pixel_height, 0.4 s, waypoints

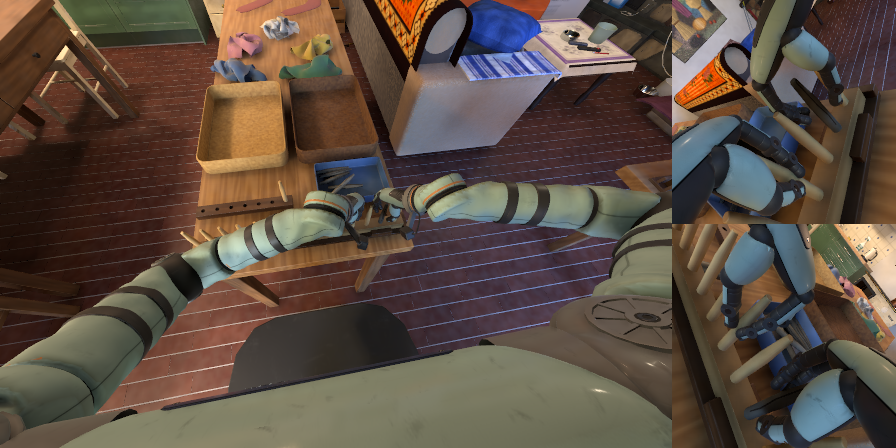R 137 507 294, 0 100 0, -60 0 80, 25, tips 13 20 104, 20 58 105, 5 59 105. L 58 506 280, 9 100 4, -46 8 -89, 2, tips 13 -30 104, 21 -42 105, 4 -48 105. Base. Camera 594, 2 89 46, 100 -2 0

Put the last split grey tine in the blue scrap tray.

R383213087501500501493t500504500i500495500m500496500 L353217089500500500498t502483493i497509496m500512493 B500499500
